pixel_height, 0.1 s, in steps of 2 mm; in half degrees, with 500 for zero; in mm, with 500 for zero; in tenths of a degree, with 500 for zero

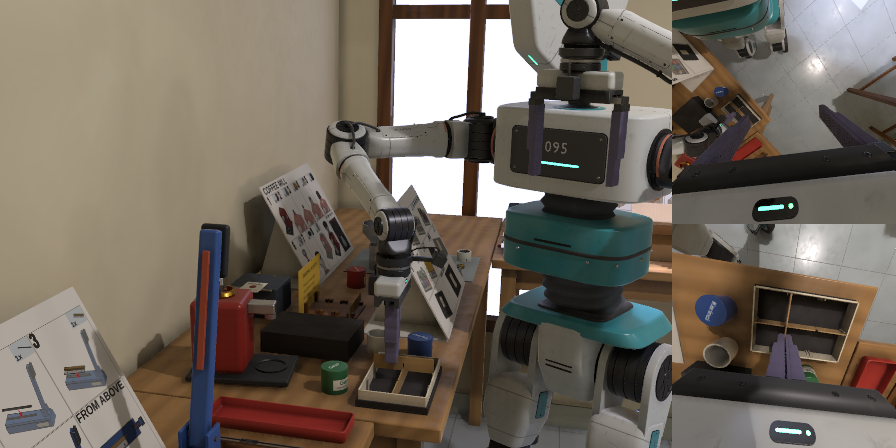R 110 604 1443, 0 100 0, -26 0 -97, 1. L 389 225 1307, 0 100 0, 71 0 -70, 128. Base. Camera 1457, 0 23 97, 100 -1 0

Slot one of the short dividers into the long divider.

R391357424500500500499 L571172616
